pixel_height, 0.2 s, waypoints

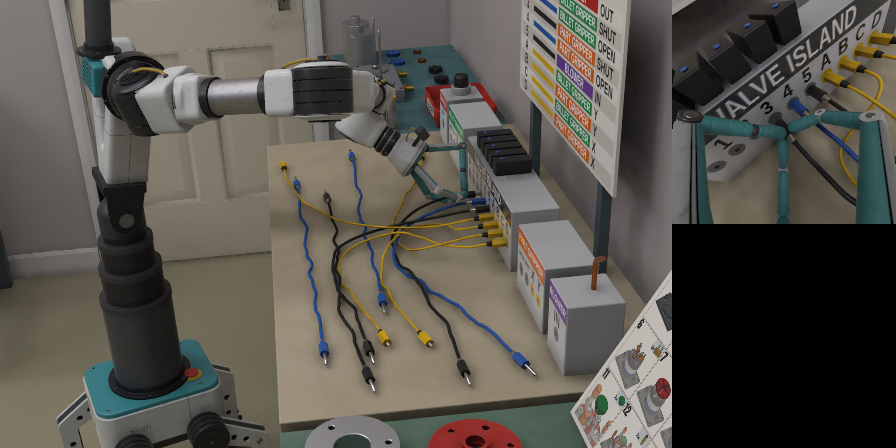R 236 836 1748, 80 54 -24, -59 68 -43, 7, tips 0 -4 162, 12 6 167, -12 6 167. Base. Camera 877, -3 45 89, 100 6 0

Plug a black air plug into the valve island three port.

R480198042500500500502t500506498i474489481m526489481 B500500500
